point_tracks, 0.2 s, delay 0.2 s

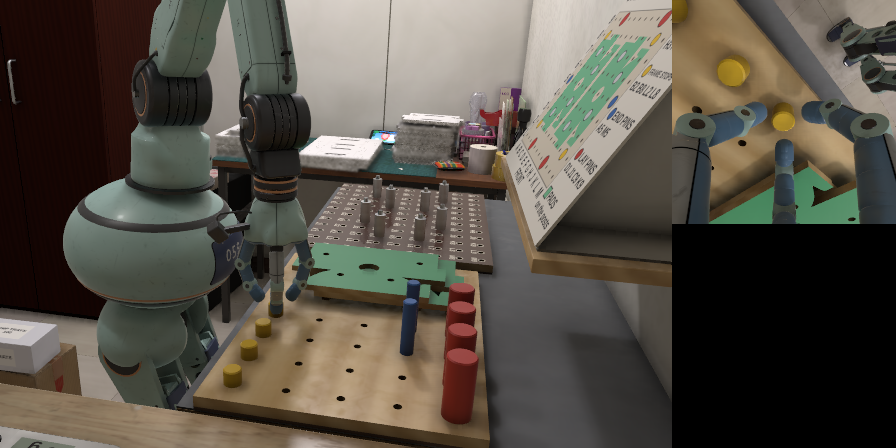R -87 104 876, -3 95 32, -12 -32 94, 36, tips 0 -25 147, 23 13 146, -22 13 147. Base. Camera 1311, 3 -95 -32
0: (274.8, 215.8, 0.838)
1: (275.4, 303.5, 0.850)
2: (274.1, 286.7, 0.903)
3: (0.000, -0.025, 0.147)
4: (0.023, 0.013, 0.146)
5: (-0.022, 0.013, 0.147)
base: (0.000, 0.000, 0.000)

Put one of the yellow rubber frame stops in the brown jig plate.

0: (275.4, 223.8, 0.842)
1: (276.0, 311.0, 0.854)
2: (274.8, 293.9, 0.907)
3: (0.000, -0.026, 0.146)
5: (-0.022, 0.013, 0.146)
